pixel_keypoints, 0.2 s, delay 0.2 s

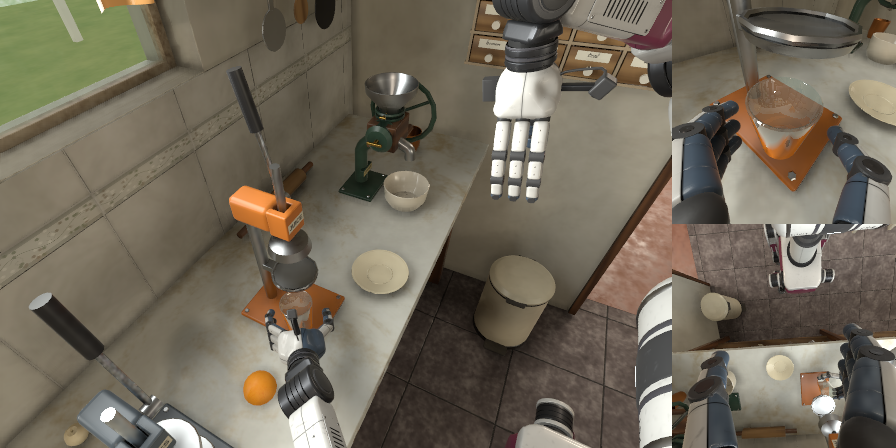R 285 -93 576, 23 77 59, -48 62 -62, 126, tips 0 -75 145, 23 74 147, 0 74 147, -23 74 147. L -82 213 852, -14 -30 94, 98 -16 9, 102, tips 0 61 145, 23 -59 147, 0 -59 147, -23 -59 147. Camera 804, -5 -72 -69

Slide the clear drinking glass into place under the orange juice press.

R690290501693372500676447500 L465680516489624514434640513t500500500i500499500m500499500r500499500
